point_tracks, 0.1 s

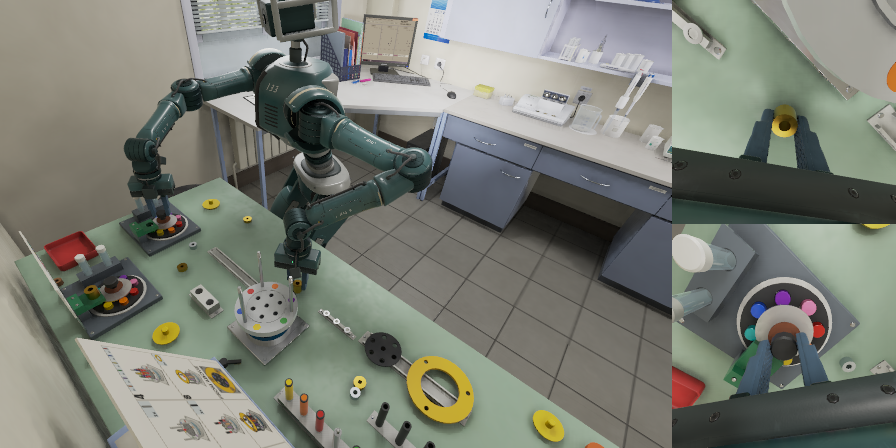R -541 -38 1031, -7 77 63, 97 -9 22, 28. L -104 163 911, -7 77 63, -98 -18 12, 25. Base. Camera 739, 7 -77 -63
0: (148.8, 177.2, 0.955)
1: (151.3, 211.2, 1.025)
2: (168.4, 209.9, 1.036)
10: (296.7, 250.9, 0.836)
11: (289.1, 281.1, 0.914)
12: (304.9, 284.3, 0.909)
base: (0.000, 0.000, 0.000)

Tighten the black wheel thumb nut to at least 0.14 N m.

0: (149.0, 177.1, 0.955)
1: (156.3, 210.7, 1.029)
2: (163.4, 210.3, 1.033)
10: (296.8, 250.9, 0.836)
11: (290.6, 281.3, 0.914)
12: (303.5, 284.0, 0.909)
